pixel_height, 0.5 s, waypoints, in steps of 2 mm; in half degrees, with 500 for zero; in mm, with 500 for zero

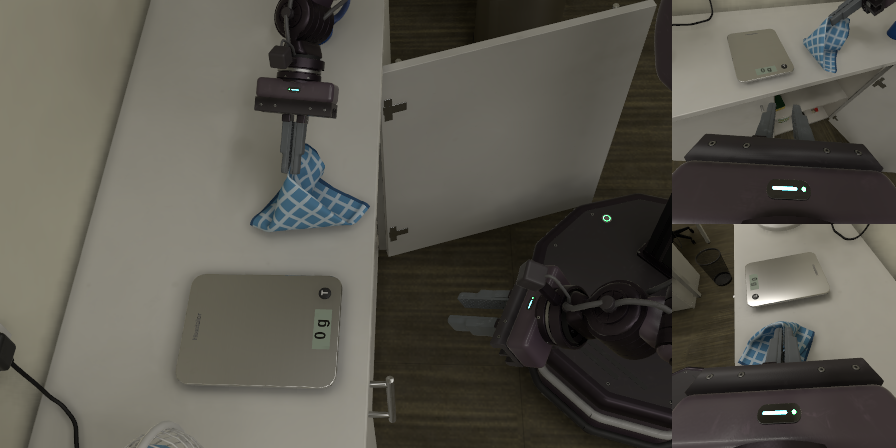R -139 901 692, -15 62 -77, -98 0 18, 2. L 86 880 439, -73 58 37, 45 0 90, 23. Camera 1734, -7 84 55, 100 8 0

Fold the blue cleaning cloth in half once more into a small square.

R307186402500524500498 L464310427
